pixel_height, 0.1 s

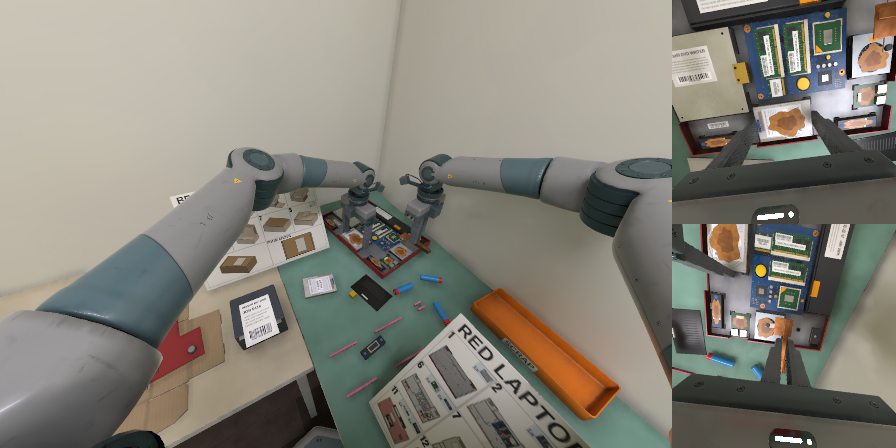R 271 542 550, 1 100 0, 79 -1 61, 9. L 72 592 607, 0 100 0, 60 0 -80, 99. Base. Head 8 41. Camera 618, 0 65 76, 100 0 0

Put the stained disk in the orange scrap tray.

R414237077500500500491 L355233046500500500490 B500500500
